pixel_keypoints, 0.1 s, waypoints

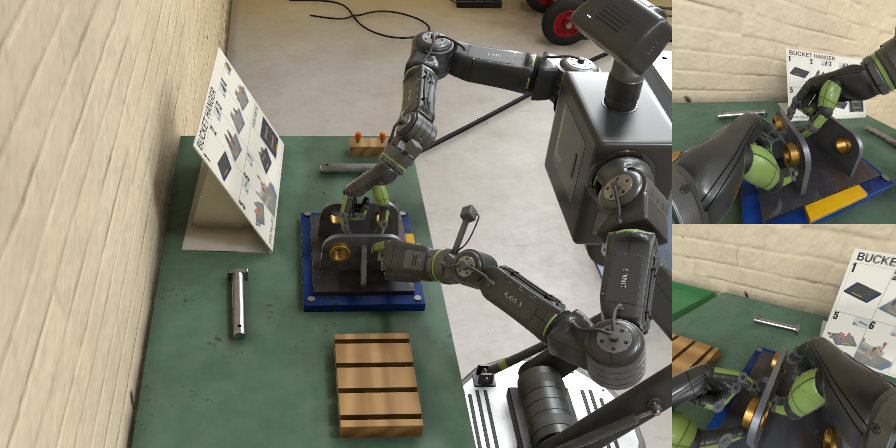R 55 14 1791, -1 99 13, -100 0 -6, 29, tips 15 16 124, 15 77 126, 7 44 74, -10 40 66, -22 39 60. L 107 60 1779, -23 7 97, 96 19 21, 20, tips 16 -24 124, 16 -74 125, 6 -45 63, -10 -43 56, -22 -41 51. Base. Camera 2072, 3 -79 -61

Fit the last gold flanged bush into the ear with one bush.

R527419500540509500513509500t500499500i500500500m500500500r500500500l500500500 L571536503558542502547539504t503475493i503524493m500500500r500500500l501501501 B500500500
